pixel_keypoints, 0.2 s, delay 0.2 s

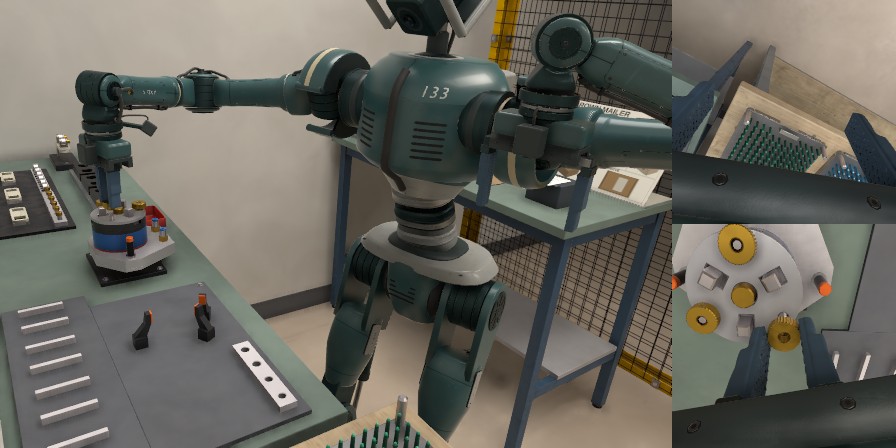R -436 -48 1047, -6 93 37, 75 29 -59, 26. L 249 -21 713, -7 92 38, 76 29 -58, 110. Base. Camera 536, 6 -92 -38

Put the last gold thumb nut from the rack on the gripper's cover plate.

R269373501272462494278466509 L706339500 B500500500
